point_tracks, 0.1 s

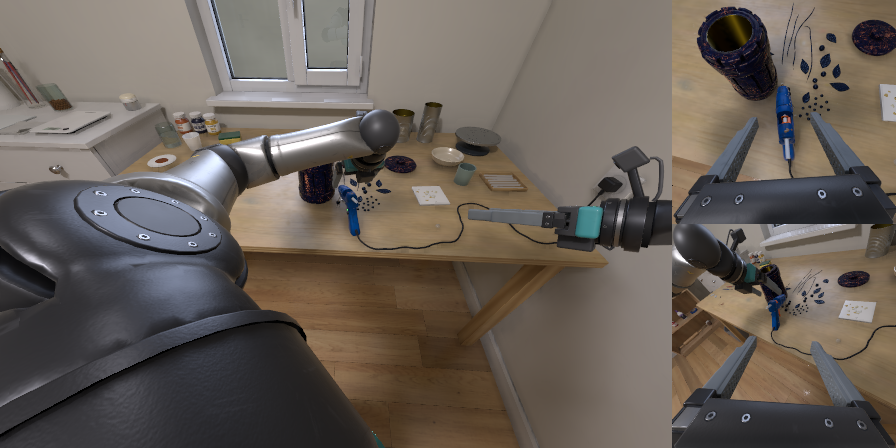R 274 -18 416, -60 -11 79, 80 -6 60, 80. L 41 -112 609, -14 18 97, 97 -16 17, 77. Camera 482, 0 -71 -70
0: (582.7, 219.5, 0.322)
1: (474.4, 213.9, 0.386)
2: (496.7, 212.1, 0.447)
10: (361.7, 160.2, 0.492)
11: (367.8, 178.2, 0.617)
12: (332.6, 183.0, 0.601)

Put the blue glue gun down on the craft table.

0: (583.0, 219.5, 0.321)
1: (474.5, 213.9, 0.386)
2: (496.9, 212.0, 0.446)
10: (365.6, 150.9, 0.461)
11: (371.7, 171.9, 0.586)
12: (333.5, 177.0, 0.569)
